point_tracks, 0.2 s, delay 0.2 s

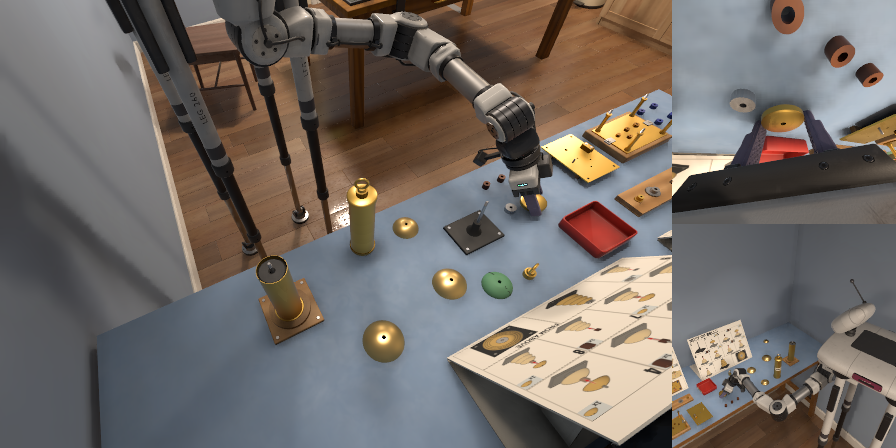R 446 -53 745, 55 63 55, 36 -77 53, 53. Base. Camera 618, -7 -59 -81
0: (521.9, 159.8, 0.679)
1: (534.1, 211.6, 0.726)
2: (535.7, 187.7, 0.764)
base: (0.000, 0.000, 0.000)

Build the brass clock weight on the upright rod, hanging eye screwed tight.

0: (532.5, 136.9, 0.636)
1: (543.7, 193.0, 0.683)
2: (546.8, 172.4, 0.715)
